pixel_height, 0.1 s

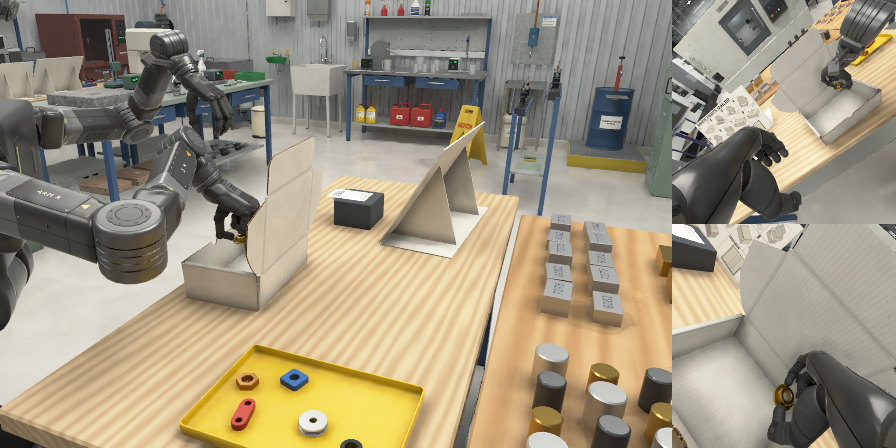R -189 427 998, -1 100 -1, 100 1 -2, 18, tips 18 23 107, 17 68 108, 6 45 63, -10 43 56, -22 42 51. L -319 256 1308, 0 100 0, -92 0 40, 50, tips 14 -14 124, 21 -79 125, 4 -79 125, -12 -80 121, -27 -82 109. Base. Camera 538, 0 36 93, 100 -1 0

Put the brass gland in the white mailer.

R258234104500498499485t500509497i502489495m500500500r500500500l501499501 L206129282500500500501t500500500i500500500m500500500r500500500l500500500 B500500500
